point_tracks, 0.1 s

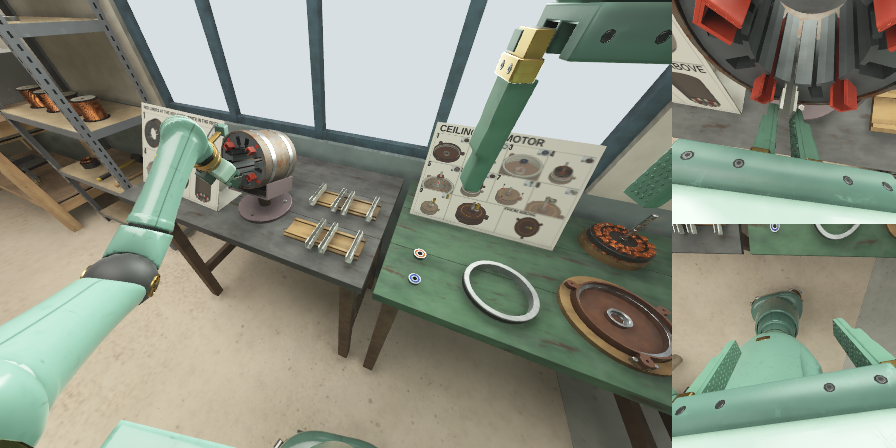R 167 -33 166, 0 71 70, 99 11 -12, 110. L -306 -123 661, 3 26 96, 85 51 -16, 15. Base. Camera 530, 0 -71 -70
0: (793.0, -103.3, 0.081)
1: (467.5, 170.6, 0.173)
2: (661.7, 186.5, 0.158)
10: (207.9, 159.7, 0.546)
11: (235.9, 184.3, 0.659)
12: (226.6, 178.6, 0.664)
base: (0.000, 0.000, 0.000)

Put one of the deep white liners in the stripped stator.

0: (794.0, -103.7, 0.081)
1: (467.5, 170.7, 0.173)
2: (662.0, 186.7, 0.158)
10: (210.4, 159.4, 0.552)
11: (235.9, 182.4, 0.667)
12: (230.6, 179.2, 0.670)
base: (0.000, 0.000, 0.001)
